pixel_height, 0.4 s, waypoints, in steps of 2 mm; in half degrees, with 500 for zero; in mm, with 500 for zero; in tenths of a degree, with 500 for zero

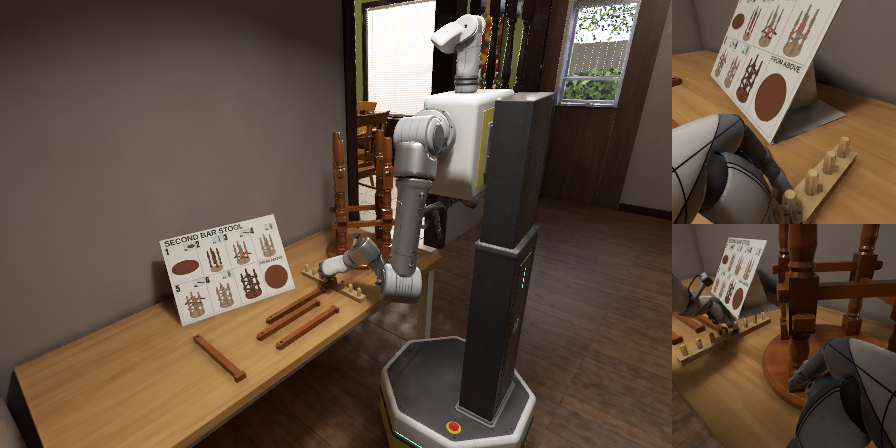R 336 672 1456, -19 82 -54, -95 0 32, 73, tips 9 -10 133, 16 110 135, 6 47 80, -11 43 72. L -65 769 1315, -17 82 55, 97 3 25, 0, tips 17 -39 134, 18 -63 135, 7 -47 70, -11 -45 61. Base. Camera 1411, -2 39 92, 100 4 0

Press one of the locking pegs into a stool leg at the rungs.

R424233370500500500499t500500500i500502500m500500500r500500500 L326271329500500500499t502483494i502515494m500500498r500499499 B500500500
